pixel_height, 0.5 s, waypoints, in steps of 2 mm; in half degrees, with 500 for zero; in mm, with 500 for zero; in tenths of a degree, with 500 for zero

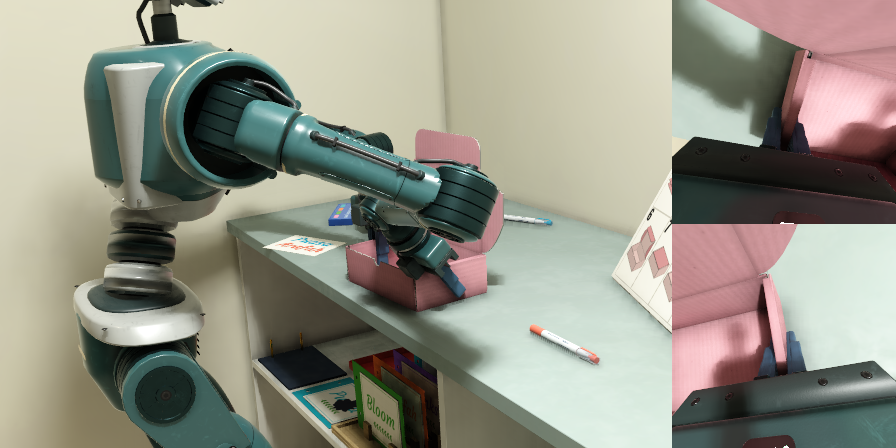R 158 514 1499, 53 79 30, 50 0 -87, 9. L 41 513 1680, 0 100 0, 50 0 -87, 9. Base. Camera 1338, -2 25 97, 100 8 0

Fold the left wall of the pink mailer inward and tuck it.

R453288411501501499491 L379261412502500497497 B500500500
